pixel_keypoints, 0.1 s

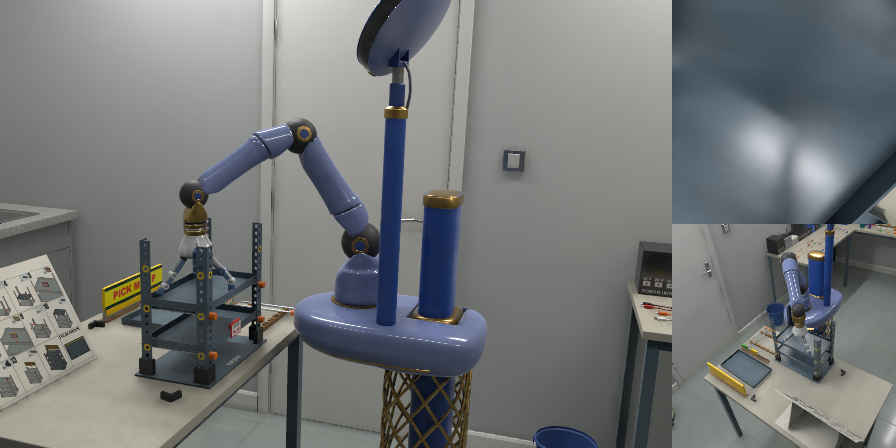R -363 171 1864, 0 98 18, -95 -5 29, 142, tips 0 -97 132, 95 55 130, -95 55 130. Base. Camera 738, 3 -98 -20

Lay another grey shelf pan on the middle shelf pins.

R360530500390601500335593500t500463464i504516481m497516482
